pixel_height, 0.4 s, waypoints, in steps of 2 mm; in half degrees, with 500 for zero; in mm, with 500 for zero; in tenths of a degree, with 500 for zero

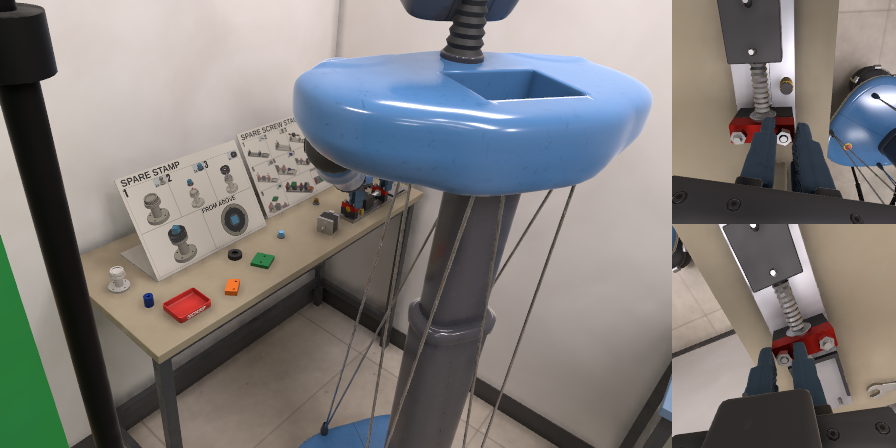R 249 859 1664, 0 100 0, -62 0 78, 19. L 135 861 1527, 0 100 1, 61 1 -80, 19. Base. Camera 1782, 4 53 85, 100 -8 0

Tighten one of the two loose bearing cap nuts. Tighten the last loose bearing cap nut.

R384185461500453500500 L355202461500453500500 B500500500
